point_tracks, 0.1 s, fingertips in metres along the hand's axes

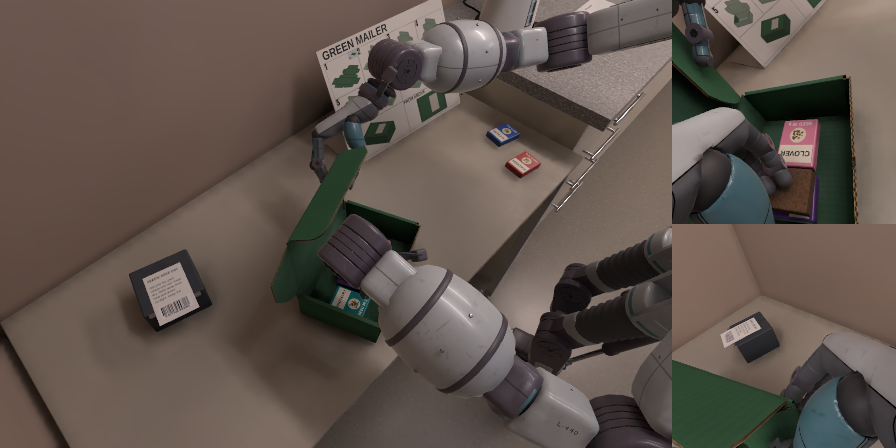R 4 -88 872, 3 99 13, -98 0 22, 14, tips 22 38 153, 30 73 154, 6 71 154. L 52 107 866, 10 69 72, 15 70 -70, 46, tips 22 -25 153, 30 -91 154, 6 -92 154. Base. Camera 1628, 0 -59 -81
0: (335.0, 119.2, 0.856)
1: (345.3, 179.5, 0.868)
2: (328.9, 180.0, 0.875)
3 thumb: (0.022, 0.038, 0.153)
4 index: (0.030, 0.073, 0.154)
5 middle: (0.006, 0.071, 0.154)
10: (357.3, 236.5, 0.780)
11: (364.0, 289.7, 0.843)
12: (357.8, 263.7, 0.889)
13 thumb: (0.022, -0.025, 0.153)
14 index: (0.030, -0.091, 0.154)
15 middle: (0.006, -0.092, 0.154)
base: (0.000, 0.000, 0.000)

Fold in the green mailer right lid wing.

0: (341.2, 109.1, 0.861)
1: (357.6, 169.0, 0.879)
2: (329.5, 169.6, 0.893)
3 thumb: (0.021, 0.024, 0.153)
4 index: (0.029, 0.090, 0.153)
5 middle: (0.006, 0.086, 0.154)
10: (356.7, 239.2, 0.791)
11: (365.3, 294.1, 0.848)
12: (358.5, 265.1, 0.902)
13 thumb: (0.022, -0.024, 0.153)
15 middle: (0.007, -0.110, 0.158)
